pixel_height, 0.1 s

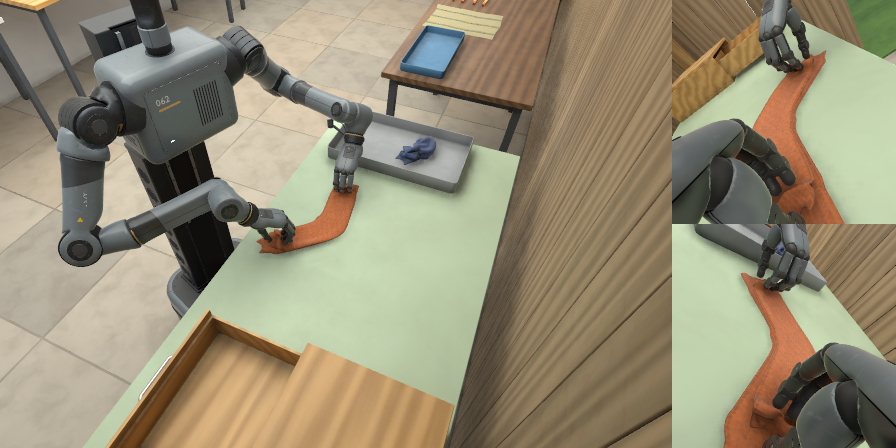R -170 957 805, 6 100 1, 94 -6 34, 27, tips 17 25 124, 25 68 125, 6 69 125, -14 67 121. L 23 954 1021, -2 100 -5, 26 6 96, 26, tips 17 -25 124, 25 -68 125, 6 -68 125, -14 -68 121. Base. Camera 988, 0 75 66, 100 0 0

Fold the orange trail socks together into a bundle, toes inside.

R275238021500500500515t500492500i501507500m500507500r499509500 L342185023500500500516t500508500i500492500m500492500r499492500 B500500500
